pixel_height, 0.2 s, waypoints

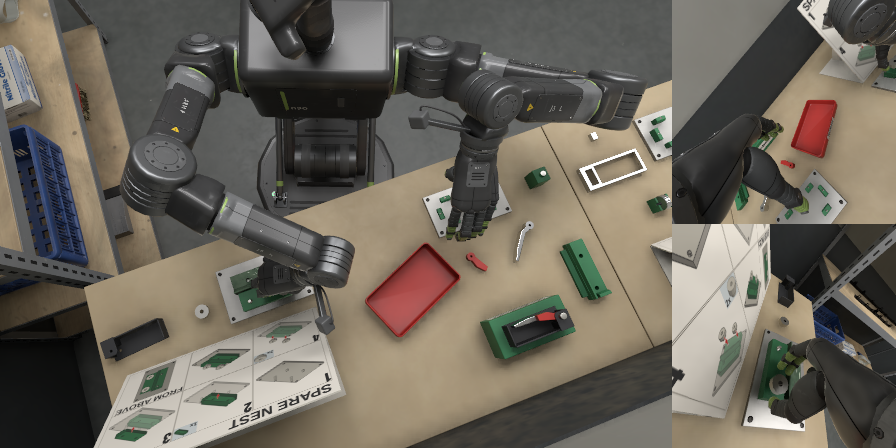R -110 949 91, 0 100 0, -100 0 -8, 42, tips 15 18 124, 24 75 126, 6 75 125, -10 40 66, -21 39 60. L 213 805 230, 0 100 0, -1 0 100, 96, tips 15 12 123, 21 -106 124, 4 -106 125, -13 -107 122, -28 -104 102. Base. Camera 1009, 0 97 23, 100 0 0

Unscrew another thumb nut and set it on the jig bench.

R282286056500528500501t500499500i500500500m500500500r500500500l500500500 L450203203500500500500 B500500500
